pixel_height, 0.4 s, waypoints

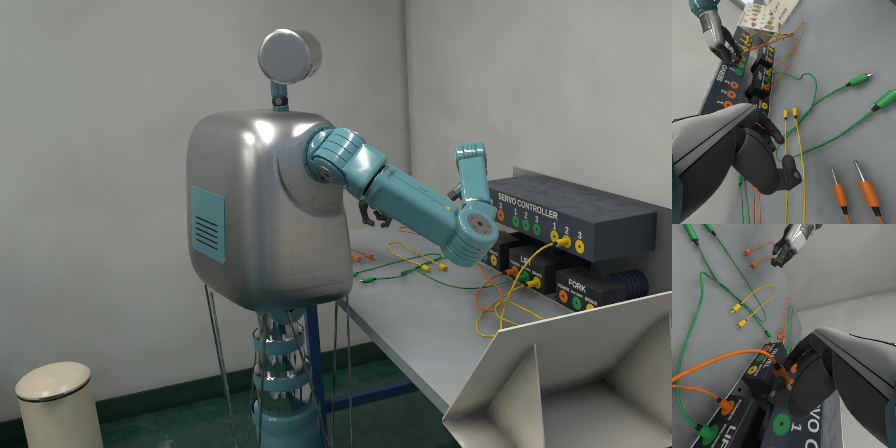R 342 465 1673, 47 87 14, -28 0 96, 4, tips 18 32 107, 18 58 109, 6 45 63. L 88 542 1906, 16 97 20, -79 0 62, 12, tips 17 -28 106, 17 -66 108, 7 -44 74. Base. Camera 653, -2 26 96, 100 7 0

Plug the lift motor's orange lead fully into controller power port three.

R482219166501495499496t501510494i502488494m500500500 L378226110500500500501t500500500i500500500m500500499 B500500500
